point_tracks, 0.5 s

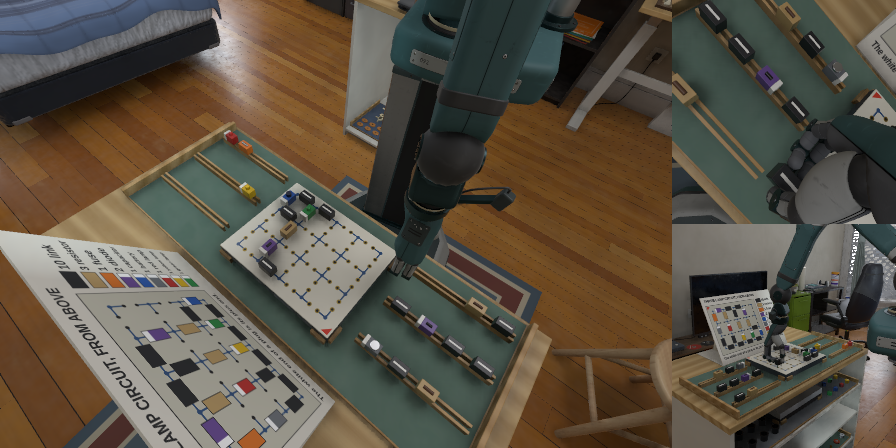R 153 33 586, 30 5 95, -48 87 10, 11, tips 18 50 120, 23 75 99, 5 77 105. Base. Camera 599, 5 -56 -83
0: (415.2, 241.4, 0.471)
1: (423.4, 233.7, 0.584)
2: (414.6, 248.6, 0.588)
3: (0.018, 0.050, 0.120)
4: (0.023, 0.075, 0.099)
5: (0.005, 0.077, 0.105)
base: (0.000, 0.000, 0.000)

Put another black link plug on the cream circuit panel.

0: (366.9, 214.2, 0.493)
1: (382.2, 214.2, 0.607)
2: (377.0, 223.4, 0.609)
3: (0.019, 0.057, 0.116)
4: (0.023, 0.074, 0.099)
5: (0.005, 0.076, 0.105)
